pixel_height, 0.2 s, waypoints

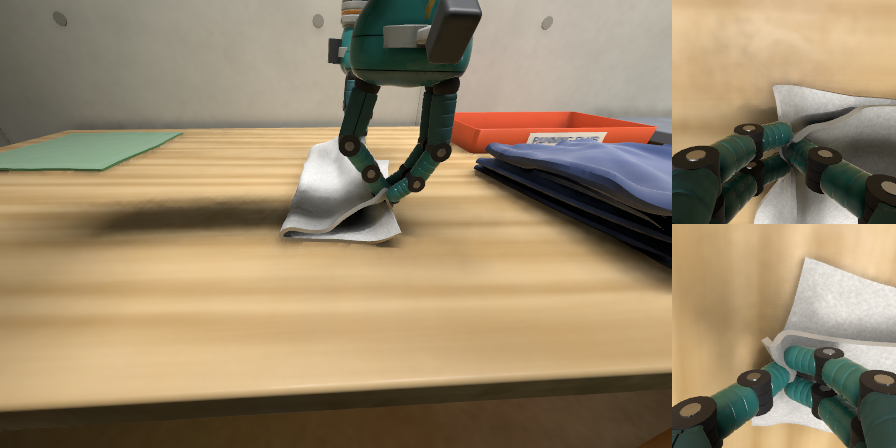R 28 100 468, -6 100 2, 16 3 -99, 0, tips 0 -5 145, 12 8 145, -12 7 147. L 55 99 236, -2 100 1, -100 -2 0, 0, tips 0 11 144, 12 -3 146, -12 -2 146. Base. Head 0 32. Camera 154, 0 53 85, 100 0 0

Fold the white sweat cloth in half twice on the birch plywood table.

R349125064502503499500t500529480i500478489m500473486 L383175062501500499500t500472483i500522486m500523486 B500500500
